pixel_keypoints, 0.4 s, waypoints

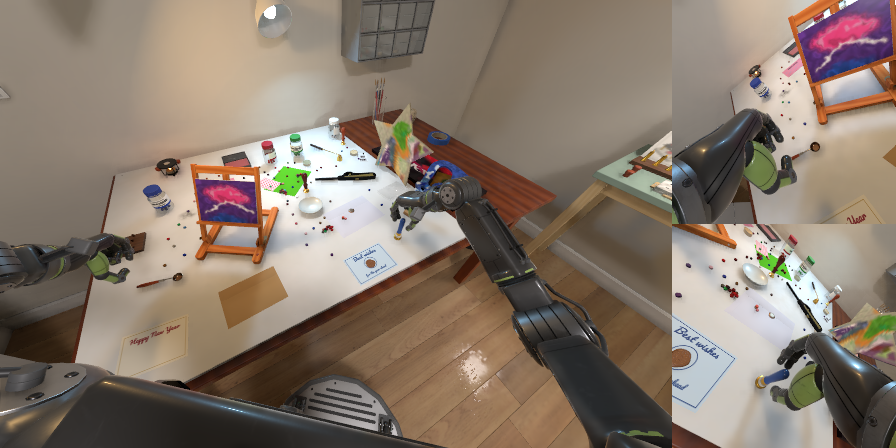R 208 -6 698, 2 64 77, -54 -64 54, 34, tips 15 22 124, 24 71 125, 6 72 125, -10 40 63, -22 40 57. L -477 100 519, 10 61 79, 30 73 -61, 11, tips 17 -28 107, 17 -66 108, 6 -43 74, -10 -40 66, -21 -40 59. Base. Head 10 48. Camera 592, 0 -67 -74

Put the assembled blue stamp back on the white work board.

R576445475574499474559479483t500500500i500500500m500500500r500500503l501500502 L243519500t500500500i500499499m500500500r500500500l500500500 E500500
